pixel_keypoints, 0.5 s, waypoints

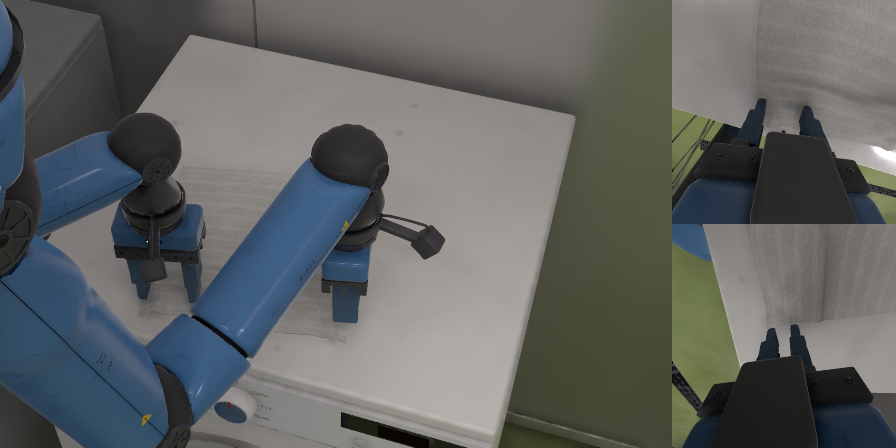R 12 90 1182, -1 68 73, 9 -73 68, 20. L -199 74 1228, -1 68 73, 100 7 -6, 50. Camera 1820, 1 -68 -73

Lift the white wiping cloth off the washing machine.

R511511500 L319477489347586488316576490
